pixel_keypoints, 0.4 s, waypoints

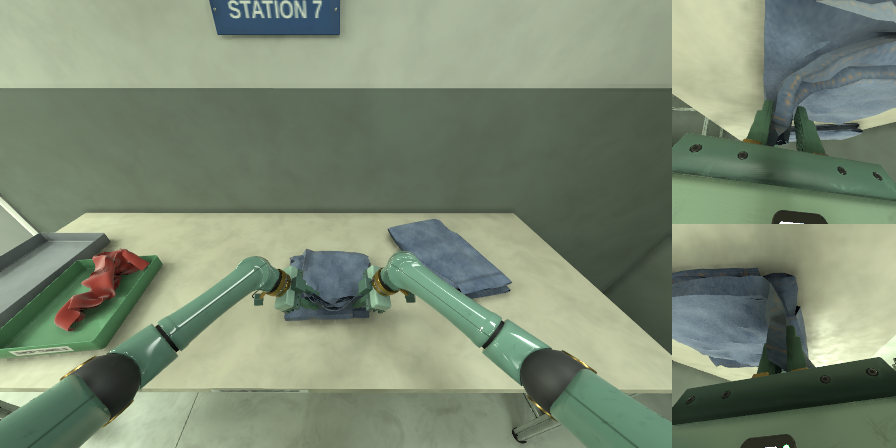R 62 229 660, -47 59 66, 0 74 -67, 7. L -64 224 659, 64 51 57, -1 -74 67, 29. Base. Head 0 37. Camera 1450, 0 -80 -60

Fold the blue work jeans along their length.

R542577525520608500519615506 L446581528479598506478619498 B500500500 E500501
